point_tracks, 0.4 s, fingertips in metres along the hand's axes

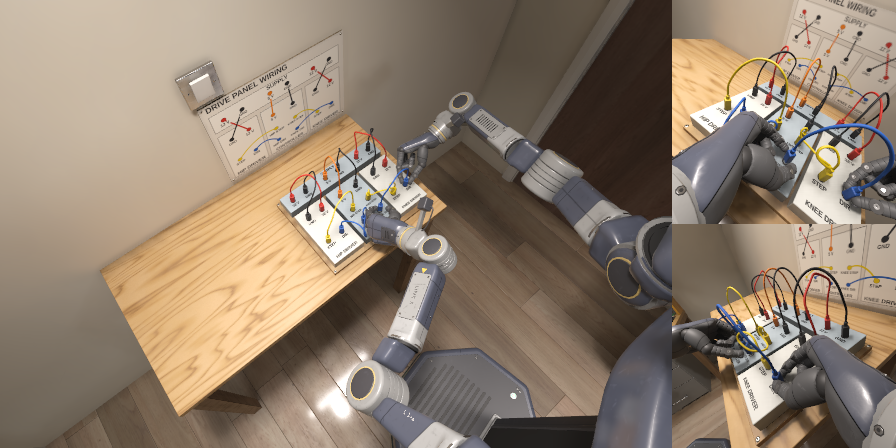R 194 -122 1067, -16 96 21, -98 -18 9, 0, tips 19 39 123, 17 58 125, 7 45 63, -10 43 56, -22 42 51. L 119 -39 1014, 8 -43 90, 100 1 -8, 9, tips 15 -29 124, 16 -63 125, 6 -43 74, -10 -41 66, -21 -39 61. Base. Camera 957, -3 -45 -89
0: (414.6, 134.4, 1.042)
1: (409.4, 179.2, 1.066)
2: (402.1, 177.9, 1.068)
3 thumb: (0.019, 0.039, 0.123)
4 index: (0.017, 0.058, 0.125)
5 middle: (0.007, 0.045, 0.063)
6 ring: (-0.010, 0.043, 0.056)
7 little: (-0.022, 0.042, 0.051)
10: (381.8, 228.6, 0.906)
11: (386.0, 208.1, 1.013)
12: (374.9, 208.0, 1.015)
13 thumb: (0.015, -0.029, 0.124)
14 index: (0.016, -0.063, 0.125)
15 middle: (0.006, -0.043, 0.074)
16 ring: (-0.010, -0.041, 0.066)
17 little: (-0.021, -0.039, 0.061)
base: (0.000, 0.000, 0.000)

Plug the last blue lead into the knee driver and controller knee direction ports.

0: (414.1, 136.8, 1.049)
1: (409.3, 181.3, 1.074)
2: (402.1, 180.1, 1.076)
3 thumb: (0.021, 0.076, 0.100)
4 index: (0.024, 0.018, 0.099)
10: (379.0, 211.8, 0.894)
11: (384.5, 205.0, 1.010)
12: (373.4, 204.2, 1.012)
13 thumb: (0.015, -0.032, 0.124)
14 index: (0.015, -0.064, 0.125)
15 middle: (0.006, -0.044, 0.075)
17 little: (-0.021, -0.039, 0.060)
